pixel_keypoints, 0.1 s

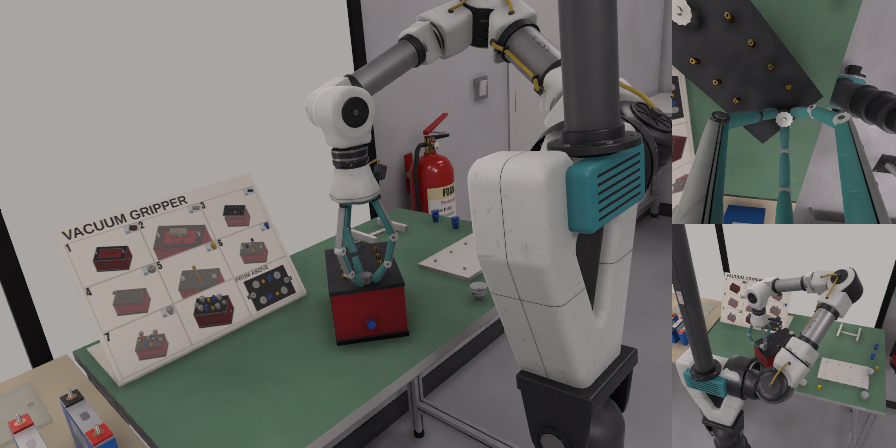R 51 93 922, 13 94 32, 37 26 -89, 20, tips 0 -17 198, 15 9 200, -13 9 199. Base. Camera 517, -13 -94 -33

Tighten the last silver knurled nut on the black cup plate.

R520481500520571500535582499t500499500i501500500m500500500 B500500500
